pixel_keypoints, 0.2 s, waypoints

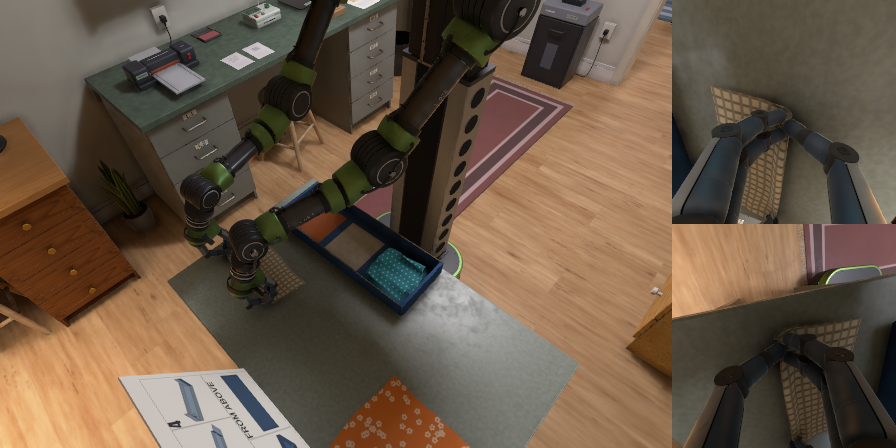R -326 76 1171, 26 48 84, 72 -67 16, 0, tips 0 -6 146, 12 7 147, -12 5 147. L -185 193 1063, 25 48 84, -69 70 -19, 0, tips 0 8 144, 12 -6 145, -12 -4 147. Base. Camera 950, -7 -64 -77

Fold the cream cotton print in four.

R365509499t500503497i500498498m500498498 L409583498t500499499i500498500m500501498 B500500500
